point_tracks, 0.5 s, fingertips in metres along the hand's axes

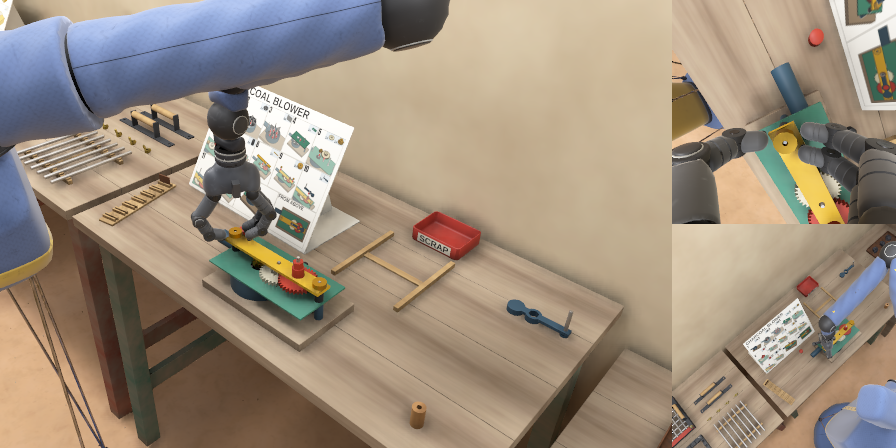R -208 25 1362, -4 83 56, 95 -15 29, 36, tips 0 -30 159, 15 28 160, -15 28 160. Base. Camera 889, 4 -83 -56
0: (231.2, 185.1, 1.295)
1: (220.7, 237.3, 1.354)
2: (247.3, 233.1, 1.370)
3 thumb: (0.000, -0.030, 0.159)
4 index: (0.015, 0.028, 0.160)
5 middle: (-0.015, 0.028, 0.160)
base: (0.000, 0.000, 0.000)

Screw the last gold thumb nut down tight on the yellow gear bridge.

0: (231.1, 185.0, 1.295)
1: (224.3, 236.6, 1.356)
2: (243.6, 233.6, 1.368)
3 thumb: (0.000, -0.023, 0.159)
4 index: (0.015, 0.019, 0.160)
5 middle: (-0.015, 0.019, 0.160)
